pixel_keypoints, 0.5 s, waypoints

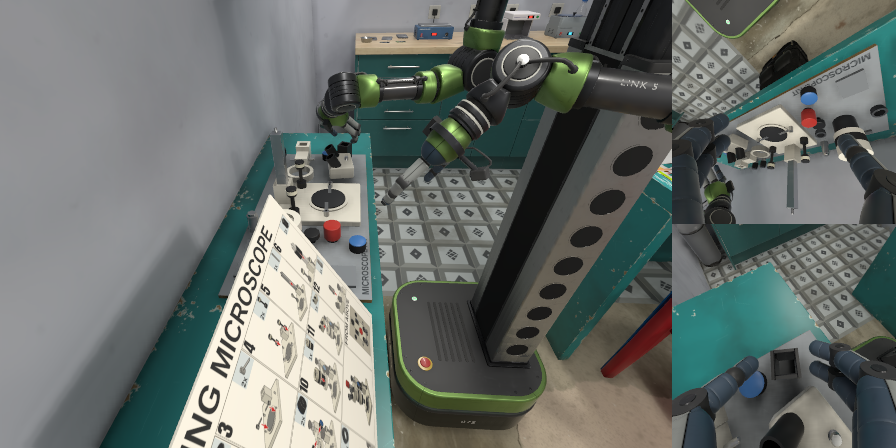R 25 -281 1005, 30 25 92, 88 29 -37, 51, tips 0 -35 145, 12 33 146, -12 33 147. L 138 -76 605, -35 48 81, -68 46 -57, 109, tips 0 64 146, 12 -63 147, -12 -62 147. Base. Camera 1279, -2 -79 -62

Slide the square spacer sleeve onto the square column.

R496353528496380526519386523t500500500i500500500m500500500 L611374500552459503588421497t500499500i500500500m500500500 B500500500
